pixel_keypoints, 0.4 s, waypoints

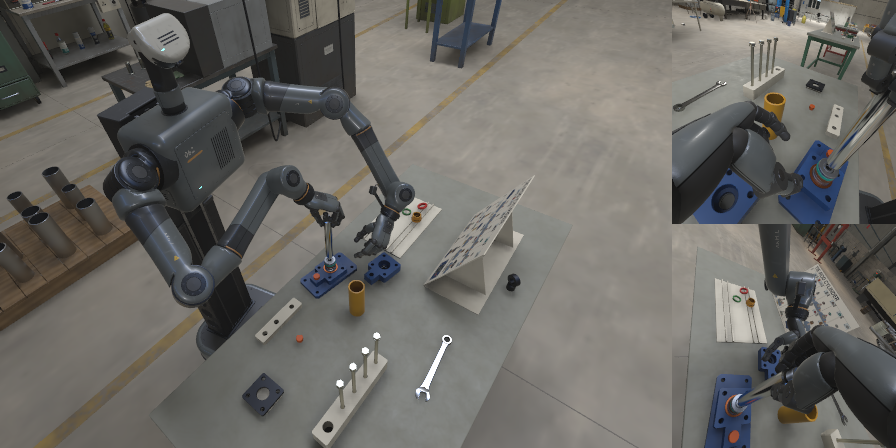R -27 -7 1148, 4 71 70, 98 -16 11, 15, tips 17 31 123, 25 63 124, 6 64 124, -14 42 57. L 75 77 1224, -66 52 55, -7 -77 64, 32, tips 17 -13 124, 26 -79 125, 6 -44 75, -13 -40 66. Base. Camera 1839, -6 -71 -70

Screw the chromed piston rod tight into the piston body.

R488453505486499505494497504t503529488i499486495m500484493r500500500 L548505500521522503523545497t500500500i500500500m500500500r500500500
